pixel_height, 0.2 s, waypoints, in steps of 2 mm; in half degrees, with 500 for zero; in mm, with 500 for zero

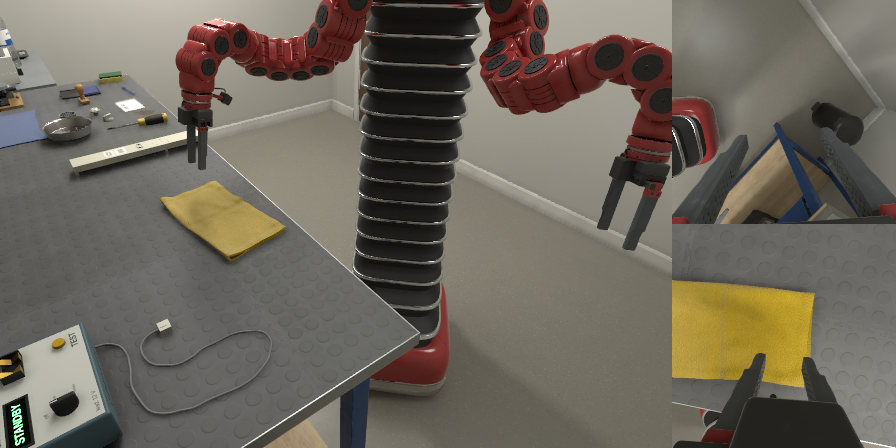R -350 490 961, -15 98 -14, -69 0 72, 40. L 507 463 621, -10 97 -22, -8 -23 -97, 80. Camera 1496, 0 58 81, 100 0 0

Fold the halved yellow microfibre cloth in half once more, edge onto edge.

R196167493 L616232516500499500500
